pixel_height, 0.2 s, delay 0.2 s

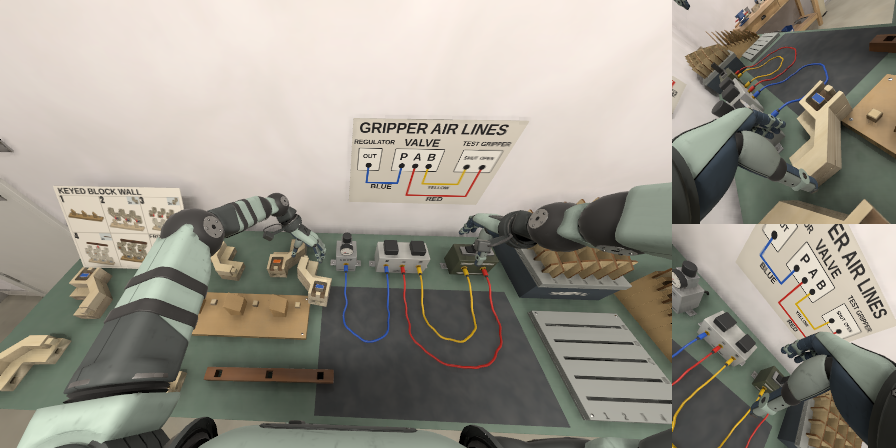R 309 416 306, 0 100 0, 4 0 100, 77, tips 12 -7 104, 18 81 107, 3 85 105, -10 85 102. L -96 626 411, -9 97 -22, -98 -5 17, 79, tips 12 7 104, 18 -85 106, 3 -85 105, -11 -86 102. Base. Camera 729, 0 75 66, 100 0 0

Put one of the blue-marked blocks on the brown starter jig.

R470244314t500500501i500504499m500499500r500501499 L306257096500500500499t500500501i500500500m500500500r500499500 B500500500
